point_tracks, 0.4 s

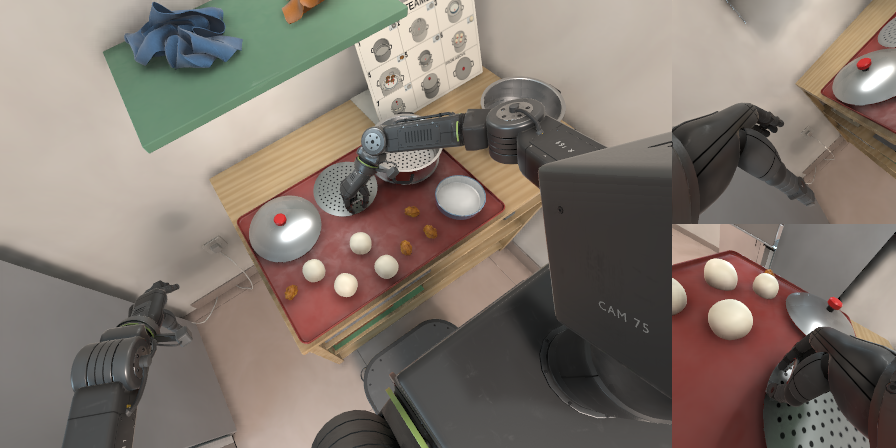R 62 -46 883, 23 62 75, -90 42 -7, 12, tips 14 21 104, 13 56 106, 6 37 59, -9 34 53, -18 33 47. L -310 170 620, 9 37 92, 42 83 -38, 81, tips 13 10 103, 18 -89 104, 3 -90 105, -11 -90 102, -24 -88 86. Base. Camera 793, -13 -45 -89
0: (348.5, 175.1, 0.794)
1: (362.2, 204.2, 0.885)
2: (351.8, 209.0, 0.882)
3: (0.014, 0.021, 0.104)
4: (0.013, 0.056, 0.106)
5: (0.006, 0.037, 0.059)
6: (-0.009, 0.034, 0.053)
7: (-0.018, 0.033, 0.047)
10: (136.4, 300.4, 0.510)
11: (183.6, 333.8, 0.601)
12: (171.8, 286.4, 0.639)
13: (0.013, 0.010, 0.103)
14: (0.018, -0.089, 0.104)
15: (0.003, -0.090, 0.105)
16: (-0.011, -0.090, 0.102)
17: (-0.024, -0.088, 0.086)
base: (0.000, 0.000, 0.000)

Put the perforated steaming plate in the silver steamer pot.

0: (345.8, 171.0, 0.777)
1: (359.8, 201.1, 0.868)
2: (349.4, 205.9, 0.866)
3: (0.013, 0.021, 0.104)
4: (0.013, 0.055, 0.105)
5: (0.006, 0.037, 0.060)
6: (-0.009, 0.034, 0.054)
7: (-0.018, 0.033, 0.049)
10: (136.4, 300.6, 0.510)
11: (183.6, 333.8, 0.601)
12: (171.7, 286.4, 0.639)
